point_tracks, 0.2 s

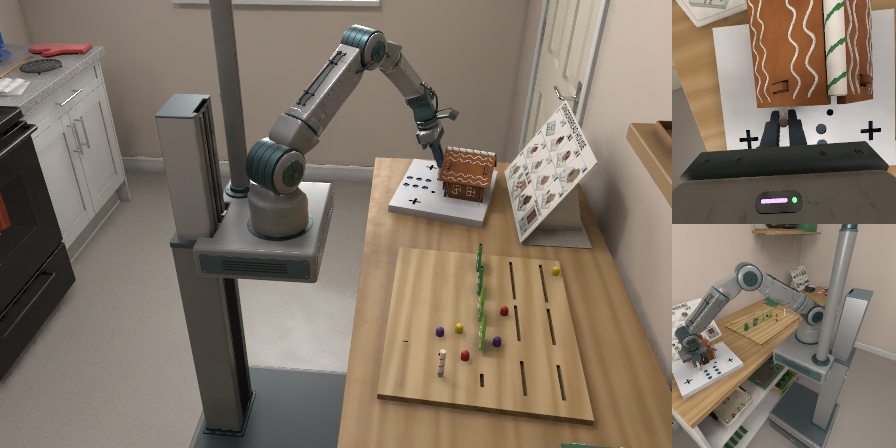R 330 -195 1928, 36 85 40, -34 51 -79, 11. Base. Camera 984, -1 -84 -55
0: (428.6, 126.3, 1.880)
1: (440.9, 158.8, 1.940)
2: (438.8, 163.1, 1.915)
base: (0.000, 0.000, 0.000)

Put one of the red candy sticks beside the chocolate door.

0: (428.5, 127.2, 1.882)
1: (440.8, 159.8, 1.941)
2: (438.9, 163.8, 1.918)
